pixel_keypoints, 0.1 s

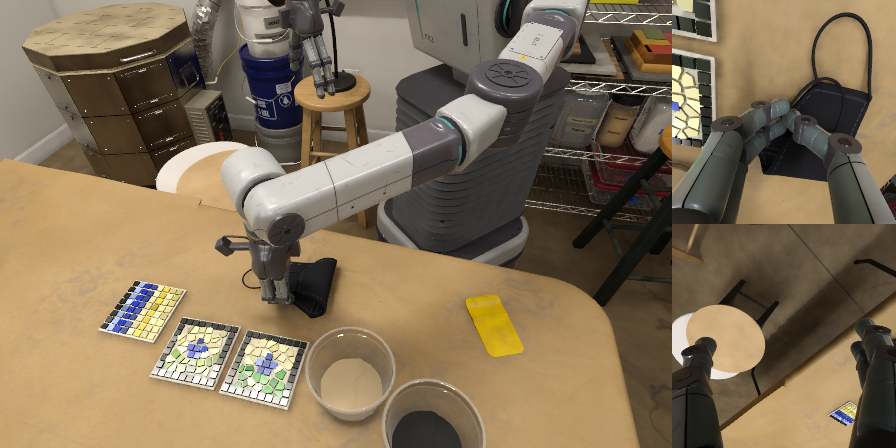R -55 -305 814, 5 71 70, 48 60 -64, 126, tips 0 -75 146, 12 74 147, -12 74 147. L -90 116 670, 5 72 70, 9 -70 71, 0, tips 0 7 147, 12 -3 148, -12 -4 149. Camera 1310, -5 -72 -70

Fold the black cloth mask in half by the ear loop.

R466184500458260500489298500 L432519493444583496441601490t500495497i500503499m500505498
